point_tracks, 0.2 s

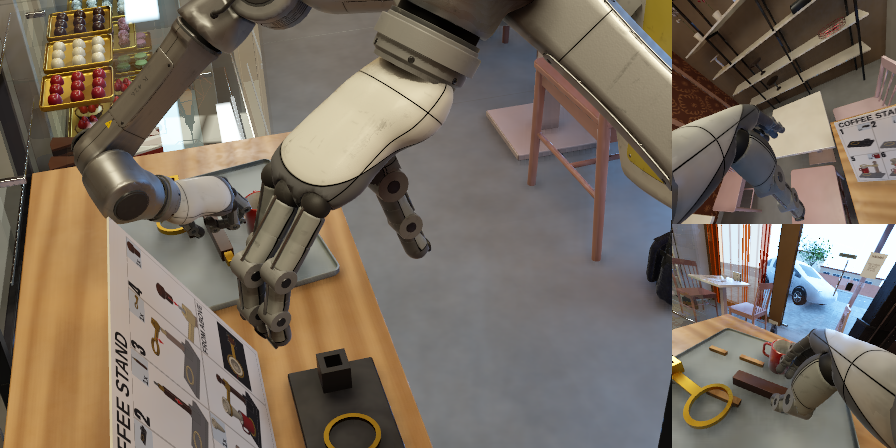R -190 -1 1468, 3 49 87, 91 -38 18, 32, tips 15 26 134, 26 74 135, 6 74 135, -11 43 71. L 1 31 634, 7 81 58, 83 -37 42, 104, tips 9 10 133, 25 -112 135, 7 -113 135, -11 -113 131. Base. Camera 899, -7 -81 -58
0: (200.4, 181.8, 1.364)
1: (197.0, 228.9, 1.464)
2: (228.1, 216.4, 1.473)
3: (0.015, 0.026, 0.134)
4: (0.026, 0.074, 0.135)
5: (0.006, 0.074, 0.135)
6: (-0.011, 0.043, 0.071)
10: (322.7, 111.6, 0.564)
11: (409.6, 234.6, 0.660)
12: (256.7, 307.4, 0.608)
13: (0.009, 0.010, 0.133)
14: (0.025, -0.112, 0.135)
15: (0.007, -0.113, 0.135)
16: (-0.011, -0.113, 0.131)
base: (0.000, 0.000, 0.000)

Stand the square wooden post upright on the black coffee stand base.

0: (206.4, 194.5, 1.378)
1: (205.1, 239.0, 1.479)
2: (230.8, 228.7, 1.486)
3: (0.015, 0.030, 0.133)
4: (0.025, 0.071, 0.135)
5: (0.006, 0.072, 0.135)
10: (322.5, 111.9, 0.564)
11: (409.4, 234.7, 0.660)
12: (256.6, 307.6, 0.608)
